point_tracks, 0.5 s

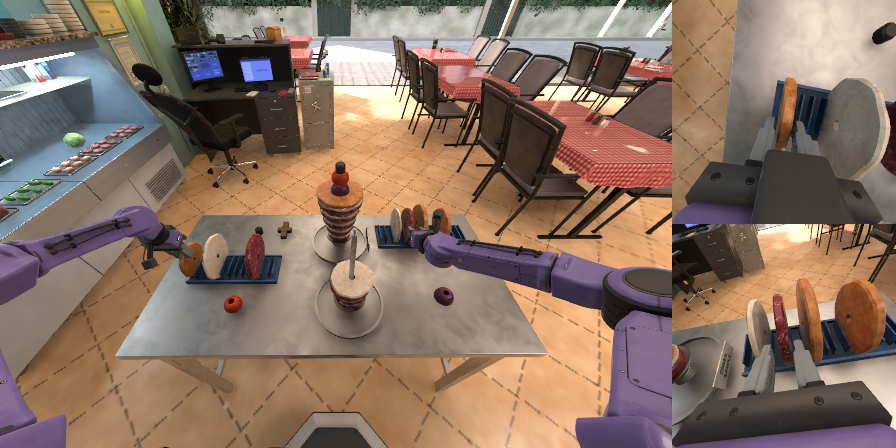R 287 26 813, -1 -22 97, 100 0 1, 29. L -511 98 751, 0 50 87, 100 -1 0, 27. Base. Head 0 45. Camera 721, 0 -71 -70
0: (427.8, 240.0, 0.696)
1: (407.5, 230.2, 0.813)
2: (420.9, 230.1, 0.813)
10: (158.0, 236.2, 0.647)
11: (189.6, 252.2, 0.751)
12: (175.5, 252.3, 0.751)
base: (0.000, 0.000, 0.000)
head: (0.002, 0.781)

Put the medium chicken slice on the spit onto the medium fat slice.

0: (427.8, 240.0, 0.696)
1: (407.5, 230.2, 0.812)
2: (420.9, 230.1, 0.813)
10: (158.8, 236.8, 0.650)
11: (189.1, 252.7, 0.754)
12: (177.1, 252.7, 0.754)
